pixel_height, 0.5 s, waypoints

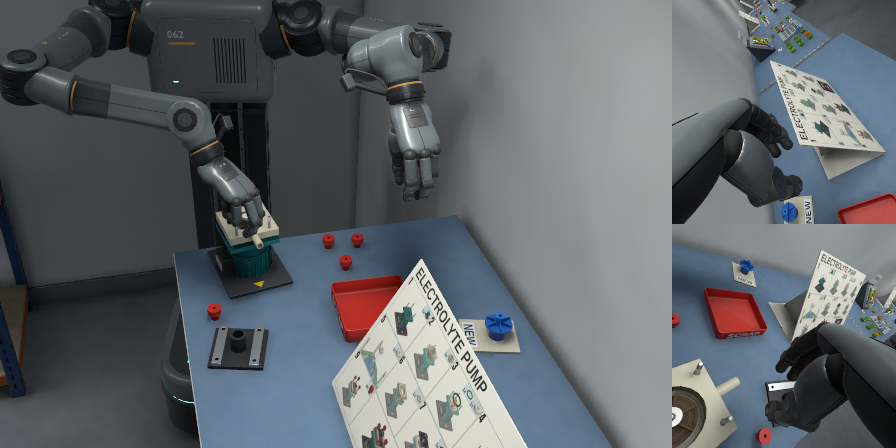R -165 869 1227, 0 100 0, 77 0 -64, 35, tips 16 21 123, 26 73 125, 6 73 125, -13 40 66. L 132 699 1106, 0 100 1, -35 -1 94, 33, tips 16 -22 124, 26 -72 125, 6 -72 125, -13 -41 67. Base. Camera 1066, 1 58 82, 100 -2 0

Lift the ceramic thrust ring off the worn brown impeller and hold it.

R245201177501473501499t500500500i500501500m500500500r500500500 L405184367500500500501t500500500i500500500m500500500r500500500 B500500500
